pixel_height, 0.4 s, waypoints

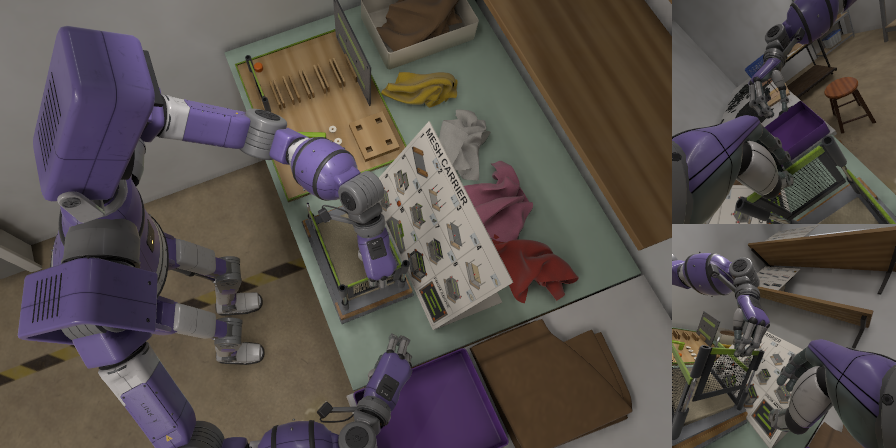R 50 1179 157, 10 84 54, 55 -50 67, 34, tips 15 23 124, 24 71 125, 6 71 125, -10 40 66. L 23 1184 318, 2 100 -8, -32 8 94, 0, tips 15 -39 123, 22 -53 125, 6 -52 125, -10 -44 55. Base. Camera 1414, -5 94 35, 100 5 0

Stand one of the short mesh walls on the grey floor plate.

R388350235500500500501t500499500i500500500m500500500r500500500 L372277216t503462478i496521489m499520487 B500500500
